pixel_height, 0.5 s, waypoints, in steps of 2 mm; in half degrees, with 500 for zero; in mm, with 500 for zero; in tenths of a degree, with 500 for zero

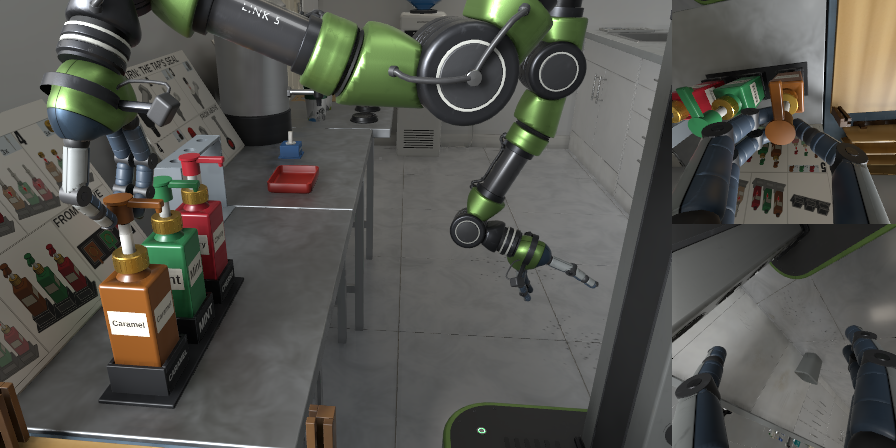R 462 613 1027, 66 75 7, -62 50 60, 126, tips 0 -75 146, 12 74 147, -12 74 147. L -230 217 530, -2 99 11, -33 9 -94, 12, tips 0 15 144, 12 -16 147, -12 -11 145. Base. Camera 1217, -1 41 91, 100 2 0

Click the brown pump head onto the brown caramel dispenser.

R556286302i500500500m500500500 L117216496500500500488t500488495i500516493m500507497 B500500500
